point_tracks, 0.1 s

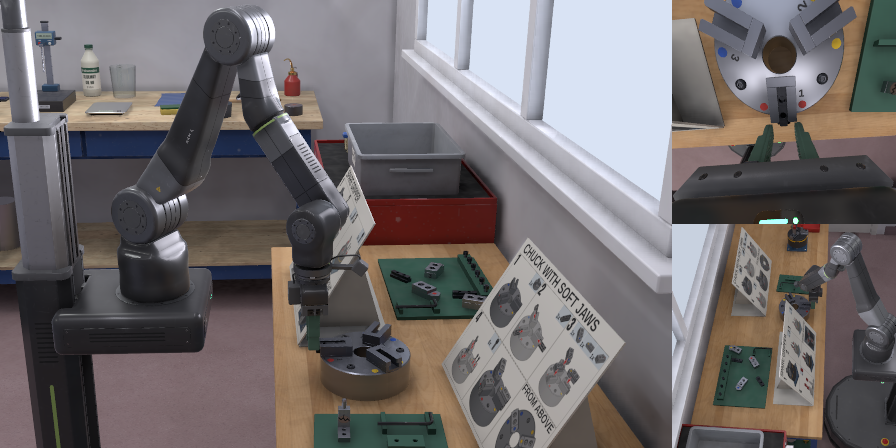R -43 213 1547, -1 94 33, 10 33 -94, 30. Base. Camera 805, 1 -94 -33
0: (311.7, 278.3, 1.507)
1: (311.0, 331.6, 1.571)
2: (313.0, 343.9, 1.524)
base: (0.000, 0.000, 0.000)

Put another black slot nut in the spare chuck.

0: (318.8, 257.4, 1.500)
1: (314.3, 311.2, 1.565)
2: (321.3, 323.1, 1.521)
